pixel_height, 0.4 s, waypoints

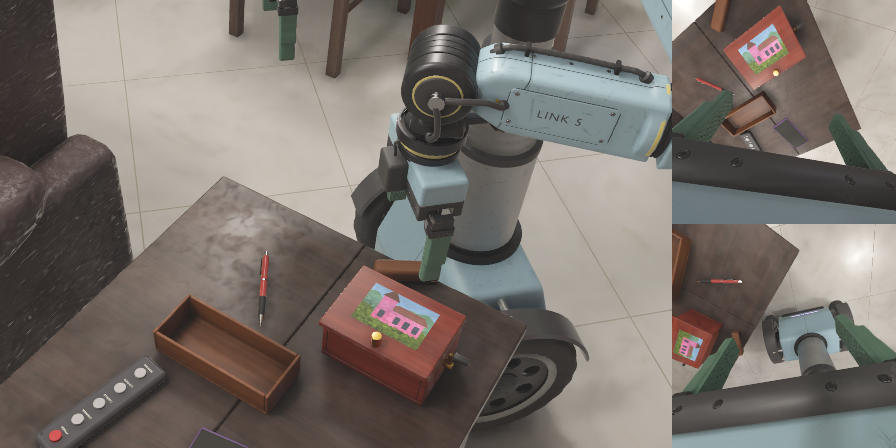R -40 663 992, 0 100 0, -24 0 97, 110. L 125 670 627, 0 100 0, 24 0 -97, 110. Camera 994, 4 73 68, 100 -6 0

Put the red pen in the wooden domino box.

R277052285 L407255277
